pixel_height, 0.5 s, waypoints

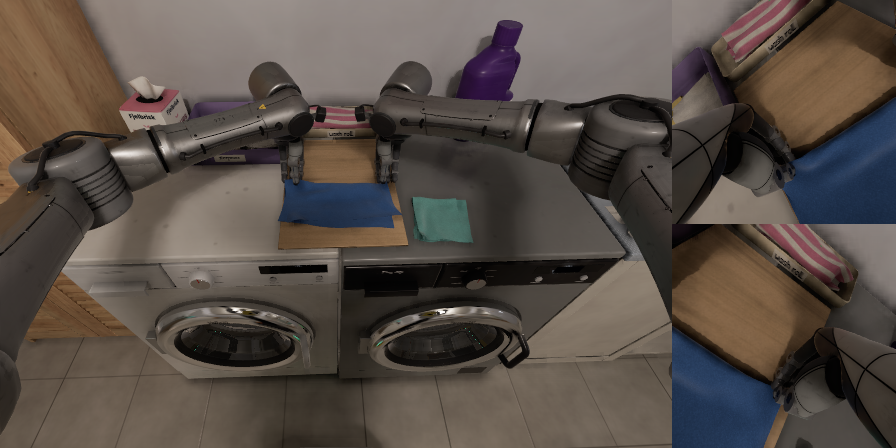R 116 523 599, 0 92 -40, 1 40 92, 0, tips 19 49 131, 25 58 135, 6 59 135, -11 55 132. L -98 521 594, 0 91 -40, 0 -40 -91, 0, tips 18 -48 132, 24 -62 135, 7 -61 135, -11 -57 131. Base. Head 0 49. Camera 554, 0 76 65, 100 0 0

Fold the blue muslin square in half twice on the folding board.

R383175033499499501507t498490503i500504501m501503501r500507500 L294177033499500500510t498510502i501499500m500498500r500494500 B500500500 E502502
